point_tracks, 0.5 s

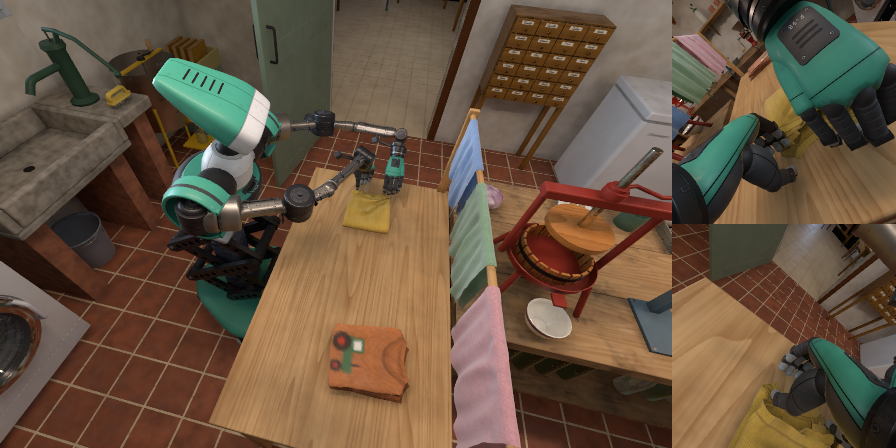R 96 -173 1331, -8 74 67, 21 -64 74, 31, tips 15 24 124, 21 70 125, 4 70 125, -12 70 122, -27 72 109. L 216 -151 1318, -7 74 66, 21 -64 74, 30, tips 15 -24 124, 21 -70 125, 4 -69 125, -12 -70 122, -27 -71 109. Base. Camera 1732, 5 -64 -76
0: (361.2, 158.3, 1.251)
1: (356.5, 186.1, 1.312)
2: (358.3, 179.7, 1.349)
3: (0.015, 0.024, 0.124)
4: (0.021, 0.070, 0.125)
5: (0.004, 0.070, 0.125)
6: (-0.012, 0.070, 0.122)
7: (-0.027, 0.072, 0.109)
10: (391.2, 163.0, 1.239)
11: (386.3, 184.3, 1.337)
12: (385.2, 190.9, 1.300)
13: (0.015, -0.024, 0.124)
14: (0.021, -0.070, 0.125)
15: (0.004, -0.069, 0.125)
16: (-0.012, -0.070, 0.122)
17: (-0.027, -0.071, 0.109)
base: (0.000, 0.000, 0.000)

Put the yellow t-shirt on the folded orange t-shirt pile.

0: (360.6, 150.1, 1.208)
1: (355.5, 178.1, 1.279)
2: (358.8, 171.1, 1.312)
4: (0.021, 0.069, 0.125)
6: (-0.012, 0.070, 0.121)
7: (-0.028, 0.072, 0.110)
10: (393.2, 153.9, 1.199)
11: (388.3, 174.7, 1.303)
12: (387.1, 182.0, 1.269)
14: (0.021, -0.069, 0.125)
15: (0.004, -0.070, 0.125)
16: (-0.013, -0.070, 0.122)
17: (-0.027, -0.072, 0.109)
